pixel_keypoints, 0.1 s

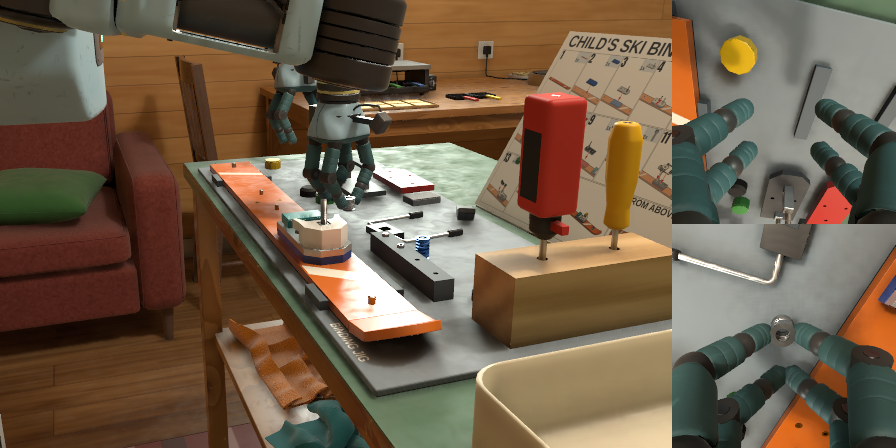R 4 -42 1040, 0 95 30, -71 22 -67, 12, tips 18 -15 130, 19 13 131, -19 7 131, -19 -4 131. L -63 -163 1337, 5 98 18, 86 -14 49, 43, tips 19 30 131, 19 -29 131, -19 -29 131, -19 29 131. Base. Camera 1140, 0 -95 -30

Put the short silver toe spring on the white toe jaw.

R500296431506430427492431440t500510496i500484493m500486493r500515492 L443270492459365508432372495t500500500i500499500m500499500r500501500 B500500500
